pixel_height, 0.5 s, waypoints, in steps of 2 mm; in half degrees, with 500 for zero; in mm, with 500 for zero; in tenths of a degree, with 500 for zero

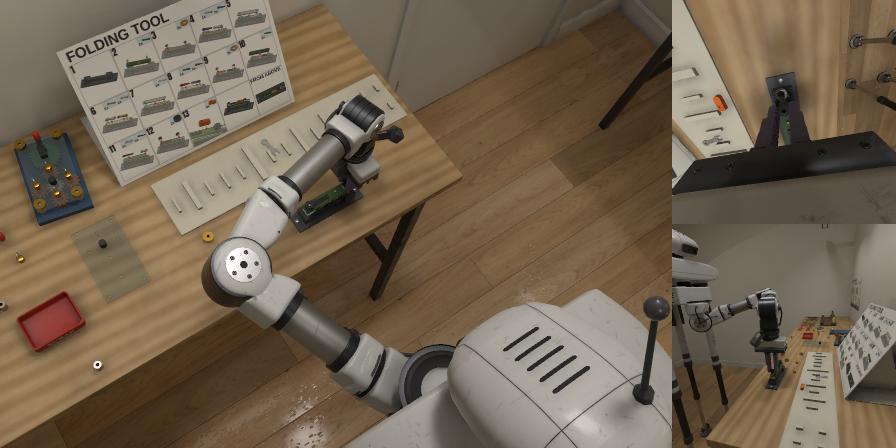R 144 1225 681, 0 100 0, 58 0 -82, 15. Base. Camera 2143, 9 90 43, 100 -10 0

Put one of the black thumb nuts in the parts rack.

R346179462500500500485 B500500500
